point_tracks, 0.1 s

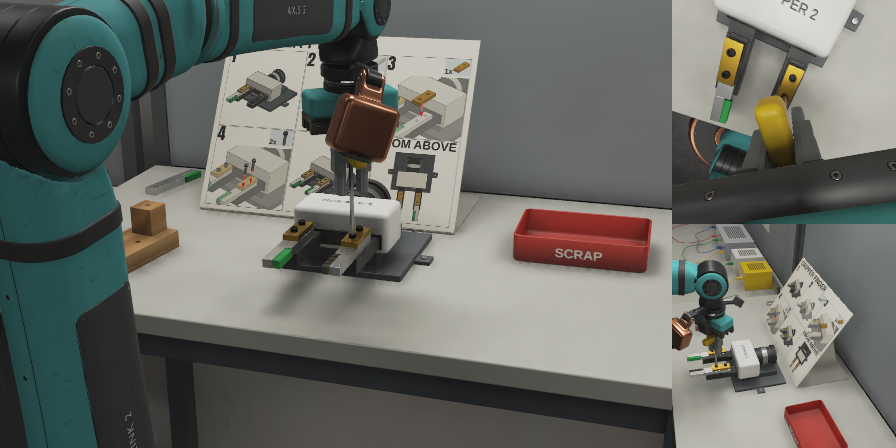R 19 -50 1295, 2 94 34, 96 -11 26, 17. Base. Camera 536, -2 -94 -34
0: (348.7, 88.5, 1.255)
1: (335.9, 184.5, 1.290)
2: (364.5, 181.4, 1.300)
base: (0.000, 0.000, 0.000)

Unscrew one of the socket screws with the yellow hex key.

0: (348.8, 89.5, 1.255)
1: (345.3, 185.9, 1.288)
2: (355.0, 181.9, 1.302)
